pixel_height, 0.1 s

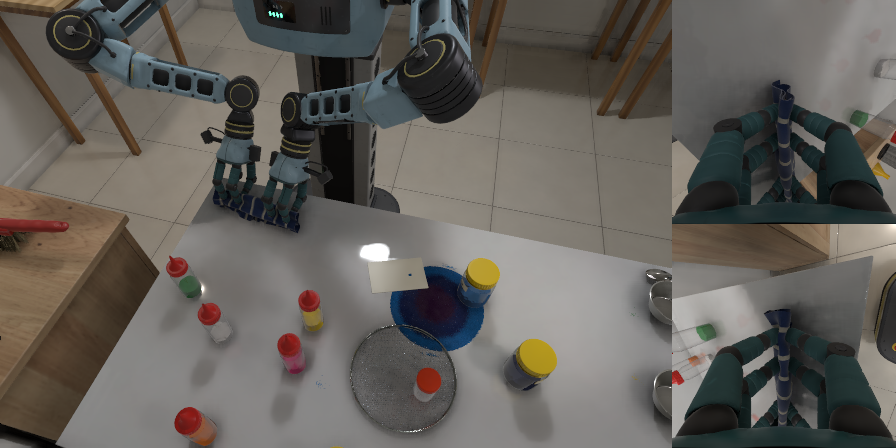R -256 706 607, -21 84 -50, 34 55 77, 0, tips 19 -8 130, 19 8 129, -19 8 129, -19 -8 129. L -143 706 552, -28 84 -47, -42 -54 -73, 0, tips 19 8 130, 19 -8 130, -19 -8 130, -19 9 130. Base. Camera 735, -3 80 59, 100 4 0

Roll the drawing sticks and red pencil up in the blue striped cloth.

R232194029500500500499t500505498i500494497m500494497r500506497 L280212029t500496499i500508497m500507497r500492497 B500500500
